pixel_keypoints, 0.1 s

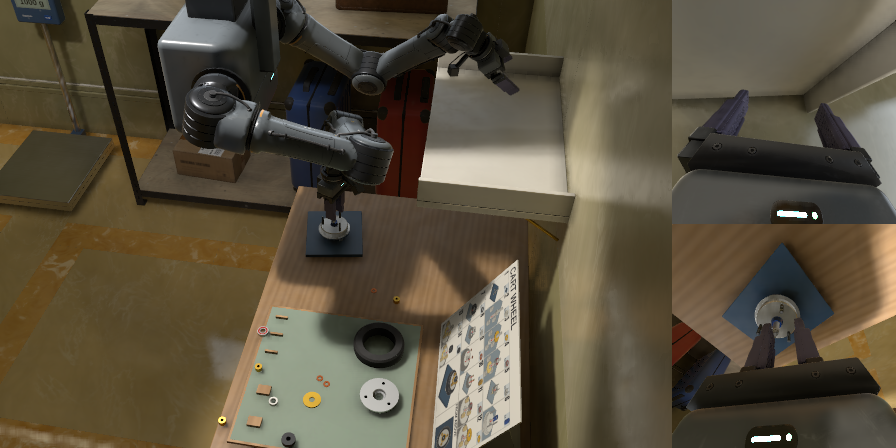R -3 -35 1990, 2 72 69, -55 59 -60, 30. L 441 -383 1842, 66 32 68, -5 -88 47, 94. Base. Camera 1459, -2 -73 -69

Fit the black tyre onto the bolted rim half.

R500447482506489483496505483 L646241500 B500500500
